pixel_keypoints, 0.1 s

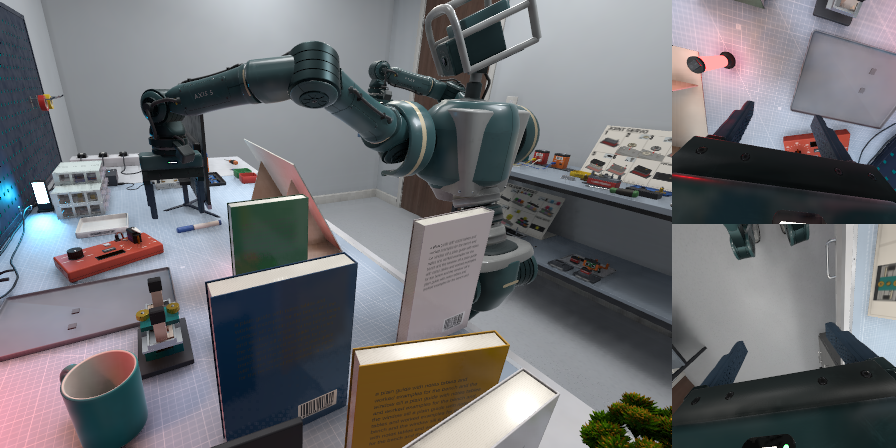R 139 -331 1211, -5 93 38, -86 15 -48, 110. L -337 -31 708, -5 92 38, -87 15 -47, 80. Base. Camera 432, 5 -93 -38

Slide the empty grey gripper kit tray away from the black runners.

done
